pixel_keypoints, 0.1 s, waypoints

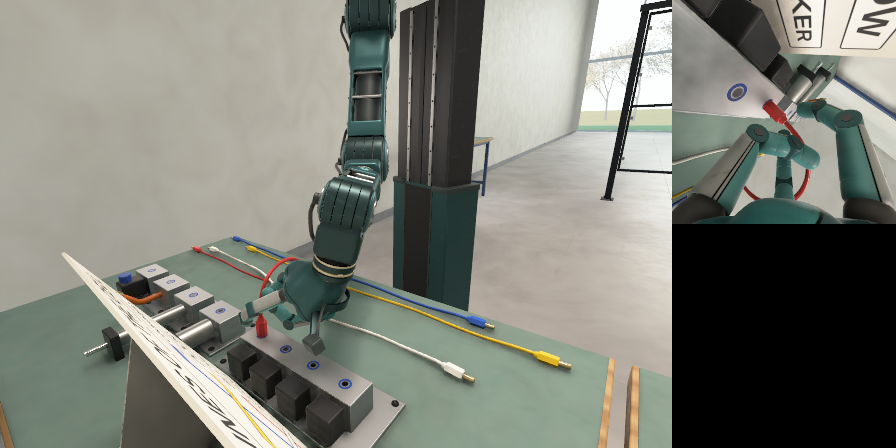R -117 150 546, -75 50 44, -58 -81 -6, 38, tips 0 29 106, 23 13 152, -23 13 152. Base. Camera 387, -4 -95 -30

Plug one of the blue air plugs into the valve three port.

R490594490445660491425621491t500500500i500500500m500500500 B501500500
